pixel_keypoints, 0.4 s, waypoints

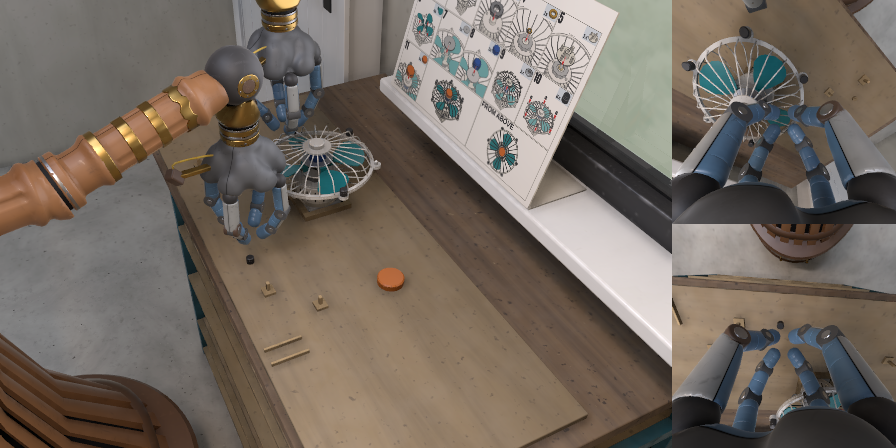R -146 4 1114, -1 75 66, 26 -64 73, 23, tips 0 -22 179, 22 0 179, 0 21 179, -22 0 179. L -91 -191 1210, 1 76 66, -95 20 -22, 24, tips 0 22 179, 21 0 179, 0 -21 179, -22 0 179. Base. Camera 819, 0 -76 -65

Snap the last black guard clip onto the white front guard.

R405441513407540509416512513t500500500i500500501m500501501r500500500 L415285498407373503434375493t500500500i500500500m500500500r501500500 B500500500
